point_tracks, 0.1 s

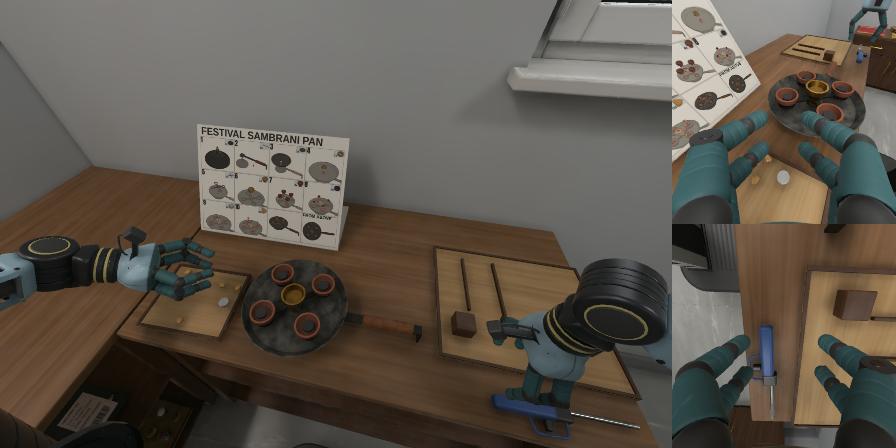R 300 236 438, 0 70 71, 17 -70 69, 66, tips 19 -41 132, 19 41 131, -19 41 131, -19 -41 131. L -261 89 527, 87 12 48, 28 68 -68, 31, tips 19 24 131, 19 -23 131, -19 -24 131, -19 23 131. Base. Head 12 45. Camera 582, 0 -71 -71
0: (560.2, 336.7, 0.353)
1: (525.0, 395.5, 0.408)
2: (509.0, 339.7, 0.468)
3: (0.019, -0.041, 0.132)
4: (0.019, 0.041, 0.131)
5: (-0.019, 0.041, 0.131)
6: (-0.019, -0.041, 0.131)
10: (129.2, 265.1, 0.470)
11: (203.3, 278.4, 0.510)
12: (204.8, 257.9, 0.544)
13: (0.019, 0.024, 0.131)
14: (0.019, -0.023, 0.131)
15: (-0.019, -0.024, 0.131)
16: (-0.019, 0.023, 0.131)
base: (0.000, 0.000, 0.000)
head: (0.210, 0.784)

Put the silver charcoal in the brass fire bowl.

0: (560.2, 336.5, 0.353)
1: (525.0, 395.5, 0.408)
2: (508.9, 339.5, 0.467)
5: (-0.019, 0.042, 0.131)
6: (-0.019, -0.042, 0.131)
10: (132.9, 269.2, 0.479)
11: (205.4, 282.1, 0.518)
12: (206.8, 261.6, 0.553)
13: (0.019, 0.024, 0.130)
14: (0.019, -0.024, 0.131)
15: (-0.019, -0.023, 0.131)
16: (-0.019, 0.024, 0.131)
